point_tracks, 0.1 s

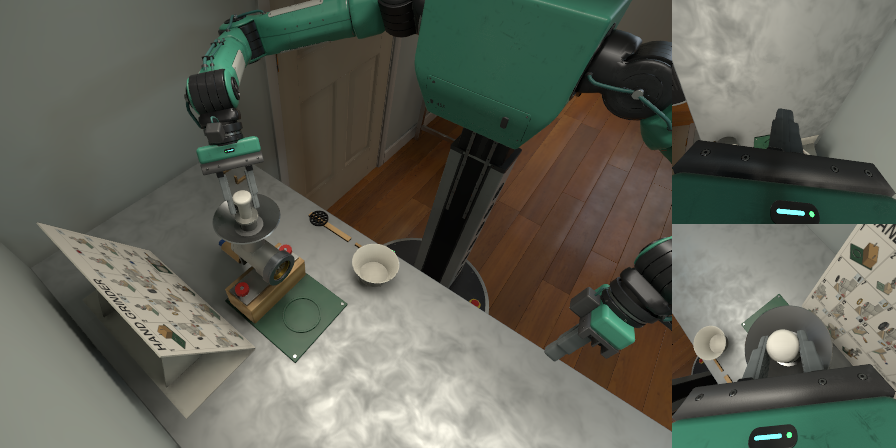R -179 -38 738, 19 94 30, -94 26 -24, 35. L 354 205 615, -44 69 58, -55 30 -78, 0. Base. Camera 864, 2 -63 -77
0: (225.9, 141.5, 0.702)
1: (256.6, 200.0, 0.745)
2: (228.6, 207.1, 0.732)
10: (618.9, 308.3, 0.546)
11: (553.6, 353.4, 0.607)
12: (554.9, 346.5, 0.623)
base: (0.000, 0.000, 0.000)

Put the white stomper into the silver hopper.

0: (228.0, 149.1, 0.716)
1: (255.7, 206.7, 0.757)
2: (233.0, 212.5, 0.747)
10: (619.0, 308.3, 0.546)
11: (553.7, 353.4, 0.607)
12: (555.0, 346.5, 0.623)
